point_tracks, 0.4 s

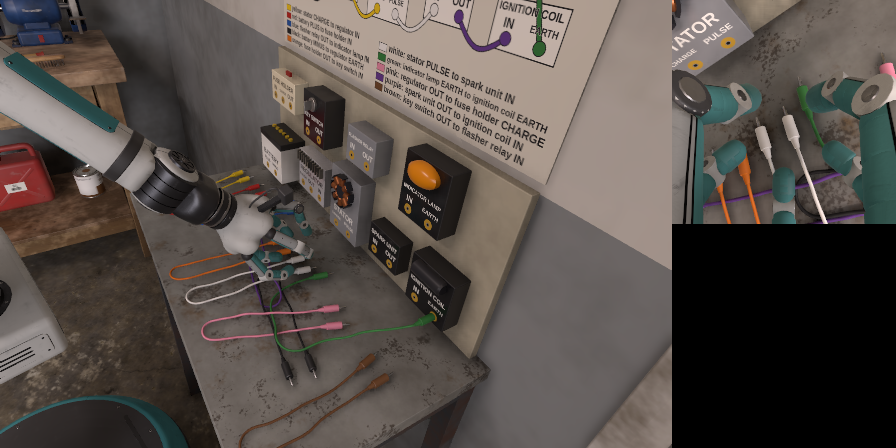R -78 42 741, 61 40 68, -59 81 6, 60, tips 0 -38 146, 36 -12 146, 22 31 146, -23 31 146, -36 -12 146. Base. Camera 553, 5 -80 -59
0: (238.6, 219.5, 0.659)
1: (304.3, 228.7, 0.739)
2: (277.7, 265.3, 0.743)
3: (0.000, -0.038, 0.146)
4: (0.036, -0.012, 0.146)
5: (0.022, 0.031, 0.146)
6: (-0.023, 0.031, 0.146)
7: (-0.036, -0.012, 0.146)
base: (0.000, 0.000, 0.000)

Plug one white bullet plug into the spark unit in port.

0: (237.6, 218.0, 0.670)
1: (303.4, 229.8, 0.746)
2: (274.1, 262.1, 0.759)
